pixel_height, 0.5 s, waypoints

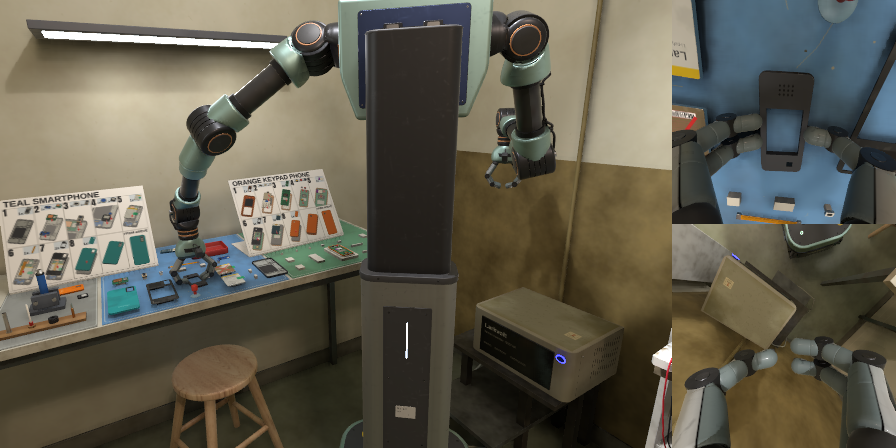R 572 280 1381, 0 100 0, -93 0 37, 13, tips 0 -15 130, 12 14 130, -12 15 131. L -463 512 1178, 0 100 0, -81 0 -59, 40, tips 0 28 129, 12 -29 130, -12 -29 130. Base. Camera 511, -1 27 96, 100 3 0

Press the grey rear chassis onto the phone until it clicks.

R502187230500499500501t500500500i500500500m500500500 L194279005500499500483t500493498i500507498m500507498 B500500500
